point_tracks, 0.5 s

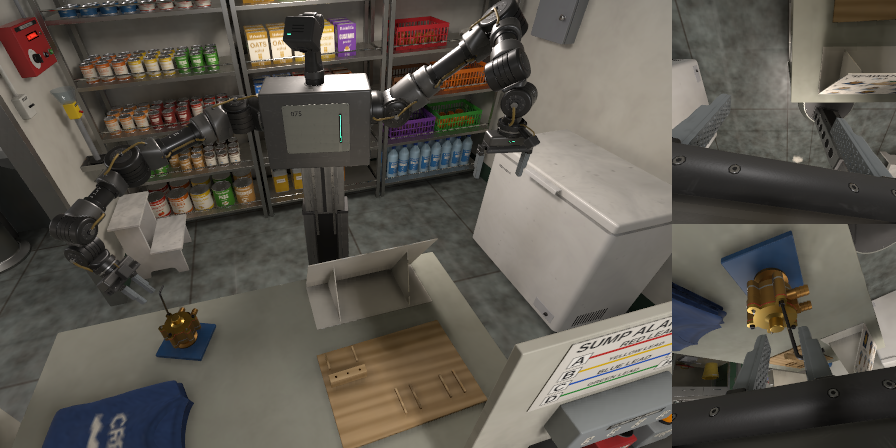R -578 216 1081, 62 68 39, 21 -62 75, 32. L 462 -147 1013, 4 78 63, -100 4 0, 110. Base. Camera 1023, -4 -78 -63
0: (111.0, 269.1, 1.034)
1: (139.8, 300.7, 1.061)
2: (150.2, 287.5, 1.100)
10: (508.4, 131.9, 0.938)
11: (474.2, 172.3, 1.014)
12: (519.8, 170.3, 1.013)
base: (0.000, 0.000, 0.000)

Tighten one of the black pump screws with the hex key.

0: (120.6, 275.6, 1.036)
1: (150.2, 306.0, 1.066)
2: (159.4, 292.5, 1.106)
10: (508.5, 131.9, 0.938)
11: (474.2, 172.3, 1.014)
12: (519.8, 170.4, 1.013)
